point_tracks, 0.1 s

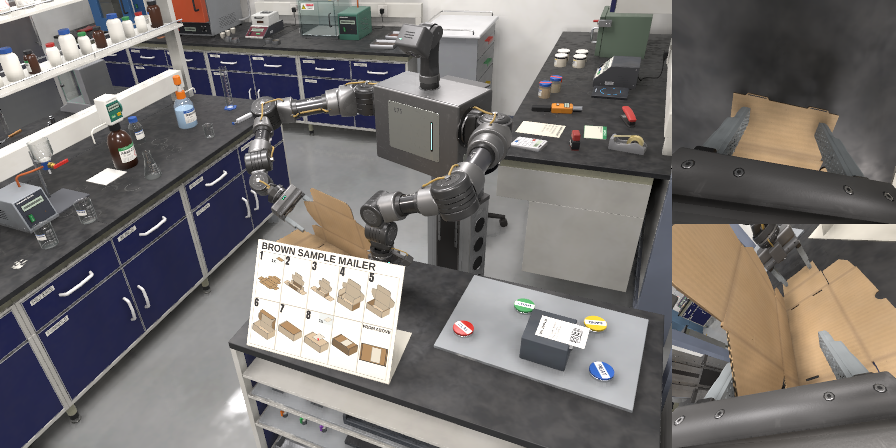R -88 -19 1852, 80 57 -20, -61 76 -25, 81. L 146 193 1697, 9 84 54, -72 43 -54, 80. Base. Camera 1995, -9 -84 -54
0: (280.7, 197.1, 1.876)
1: (318.0, 205.9, 1.864)
2: (299.2, 228.9, 1.839)
10: (381.4, 254.7, 1.632)
11: (371.7, 294.6, 1.670)
12: (394.0, 278.5, 1.724)
base: (0.000, 0.000, 0.000)

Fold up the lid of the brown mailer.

0: (285.1, 192.4, 1.884)
1: (322.2, 203.2, 1.874)
2: (301.0, 224.8, 1.839)
10: (381.9, 255.8, 1.634)
11: (372.1, 295.6, 1.672)
12: (394.5, 279.6, 1.726)
